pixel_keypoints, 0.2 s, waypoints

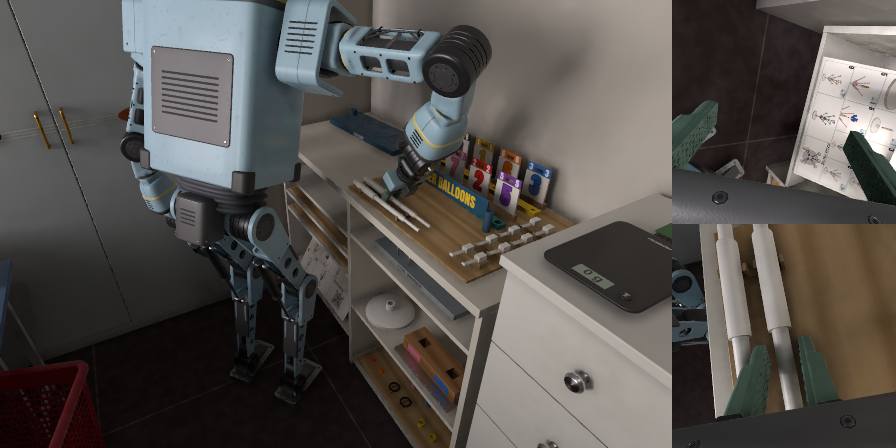R 155 -80 1261, -26 42 87, 87 -29 39, 26. L -449 81 1716, 48 45 75, 71 -70 -3, 110. Base. Camera 1435, -3 -84 -55

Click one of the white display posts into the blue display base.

R570425503 L362509500 B500500500
